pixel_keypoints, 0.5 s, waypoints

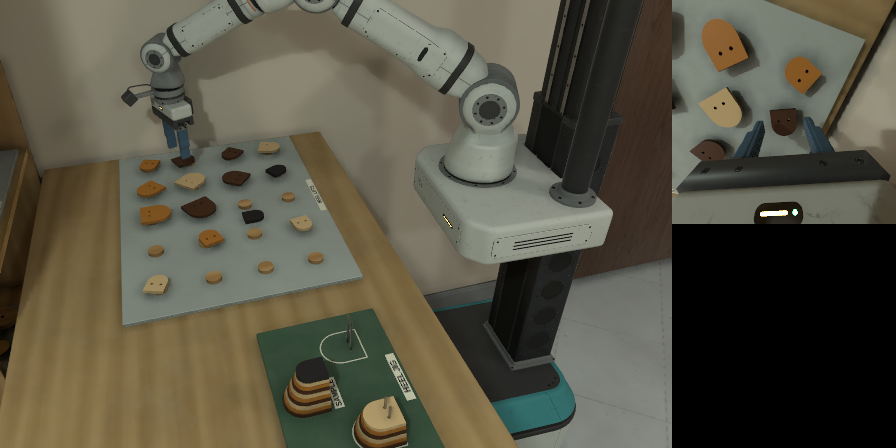R -366 -177 1376, 0 82 58, -63 -45 63, 56. Base. Camera 709, 0 -81 -58

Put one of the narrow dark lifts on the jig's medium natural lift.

R337329511352409510338390510 B500500500
